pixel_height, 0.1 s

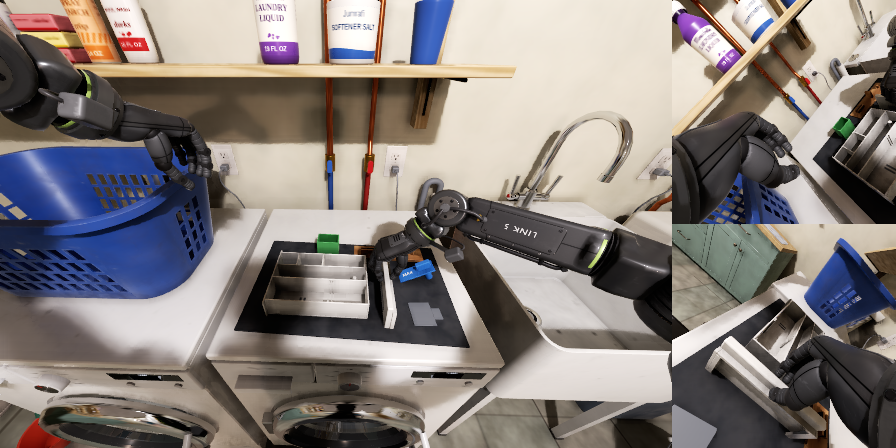R 115 400 344, 0 100 -1, -100 0 4, 14, tips 13 25 105, 18 52 106, 3 52 105, -11 51 102, -23 48 91. L -212 143 315, 7 98 18, -32 19 -93, 18, tips 13 -24 105, 18 -55 105, 4 -55 105, -10 -55 102, -23 -57 91. Base. Camera 480, 0 59 80, 100 0 0

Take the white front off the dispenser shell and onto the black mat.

R387269099500500500521t500488499i500514499m500514500r500514500l499515501 L195176337500500500501t501500500i501500500m500500500 B500500500
